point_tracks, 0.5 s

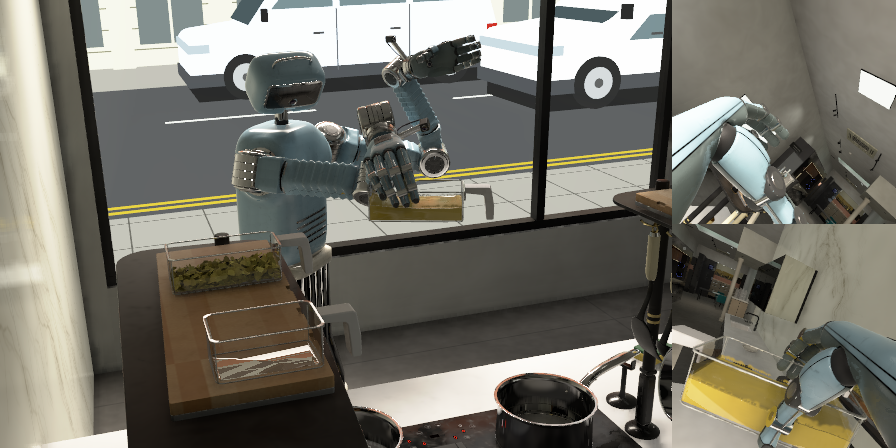R 136 -47 1457, 32 94 -6, -13 -2 -99, 82, tips 15 40 128, 24 139 127, 6 138 127, -12 138 122, -28 149 106. L 272 -426 1971, -23 25 -94, -93 24 29, 108, tips 16 -23 126, 25 -155 127, 7 -155 127, -11 -156 122, -28 -156 103. Camera 1050, -3 -95 -32
0: (388.1, 135.3, 1.464)
1: (410.5, 198.5, 1.507)
2: (408.7, 195.5, 1.406)
3: (0.015, 0.040, 0.128)
4: (0.024, 0.139, 0.127)
5: (0.006, 0.138, 0.127)
6: (-0.012, 0.138, 0.122)
7: (-0.028, 0.149, 0.106)
10: (449.7, 48.2, 2.084)
11: (420.3, 58.1, 1.989)
12: (470.4, 42.3, 1.952)
13: (0.016, -0.023, 0.126)
14: (0.025, -0.155, 0.127)
15: (0.007, -0.155, 0.127)
16: (-0.011, -0.156, 0.122)
17: (-0.028, -0.156, 0.103)

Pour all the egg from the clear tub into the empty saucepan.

0: (408.4, 137.8, 1.474)
1: (430.6, 200.3, 1.509)
2: (428.9, 197.8, 1.423)
3: (0.015, 0.061, 0.128)
4: (0.024, 0.121, 0.128)
5: (0.006, 0.129, 0.127)
6: (-0.011, 0.132, 0.123)
7: (-0.028, 0.147, 0.108)
10: (449.5, 48.2, 2.084)
11: (420.1, 58.0, 1.990)
12: (470.2, 42.2, 1.953)
